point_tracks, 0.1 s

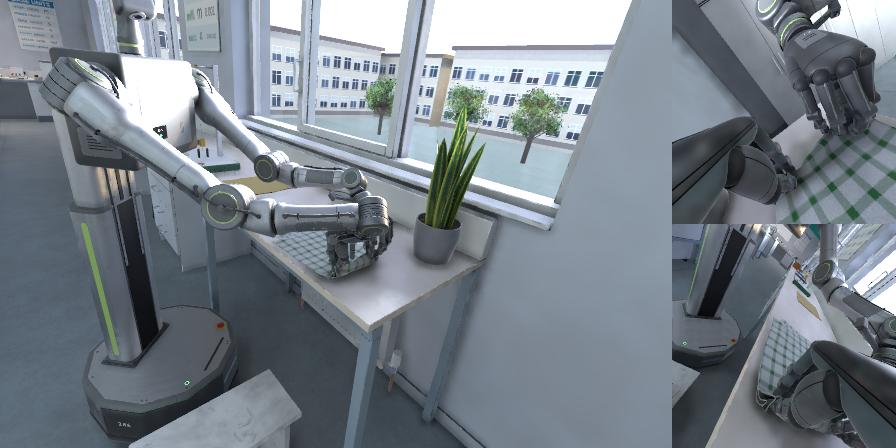R 5 120 923, -3 85 52, -48 -47 74, 0, tips 17 47 148, 26 62 149, 10 62 151, -15 57 145, -32 59 130. L 112 90 1011, 1 98 20, -55 -16 82, 0, tips 20 -45 149, 26 -62 150, 6 -60 150, -15 -57 145, -32 -60 129. Camera 1380, 9 -91 -41
0: (338.3, 229.6, 0.861)
1: (338.5, 266.7, 0.916)
2: (335.1, 262.8, 0.930)
3: (0.017, 0.047, 0.148)
4: (0.026, 0.062, 0.149)
5: (0.010, 0.062, 0.151)
6: (-0.015, 0.057, 0.145)
7: (-0.032, 0.059, 0.130)
10: (370.8, 214.2, 0.987)
11: (368.5, 251.0, 1.019)
12: (372.6, 252.5, 1.002)
13: (0.020, -0.045, 0.149)
14: (0.026, -0.062, 0.150)
15: (0.006, -0.060, 0.150)
16: (-0.015, -0.057, 0.145)
17: (-0.032, -0.060, 0.129)

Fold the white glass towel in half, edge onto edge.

0: (341.5, 235.1, 0.858)
1: (342.0, 273.0, 0.908)
2: (338.4, 269.2, 0.923)
3: (0.023, 0.088, 0.127)
4: (0.023, 0.041, 0.139)
5: (0.006, 0.046, 0.142)
6: (-0.015, 0.058, 0.145)
7: (-0.033, 0.060, 0.130)
10: (374.0, 219.5, 0.983)
11: (372.0, 256.5, 1.013)
12: (376.3, 258.0, 0.996)
13: (0.024, -0.088, 0.127)
14: (0.022, -0.036, 0.138)
15: (0.005, -0.047, 0.142)
